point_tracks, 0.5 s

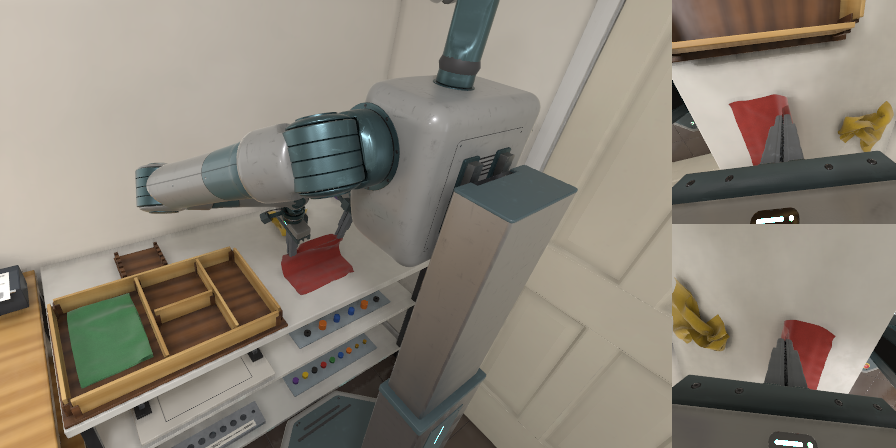R 13 35 1313, -35 74 58, 56 65 -51, 2. L -144 89 1200, -11 67 74, -57 -65 50, 2. Base. Camera 855, 12 -82 -56
0: (351.2, 207.2, 1.244)
1: (337.0, 230.9, 1.319)
2: (340.5, 234.9, 1.308)
10: (291.6, 226.1, 1.112)
11: (289.0, 248.0, 1.206)
12: (292.5, 252.6, 1.195)
base: (0.000, 0.000, 0.000)

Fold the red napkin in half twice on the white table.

0: (364.7, 222.1, 1.225)
1: (344.8, 242.8, 1.296)
2: (348.9, 246.7, 1.292)
10: (297.9, 245.6, 1.079)
11: (296.8, 261.6, 1.183)
12: (298.1, 267.1, 1.173)
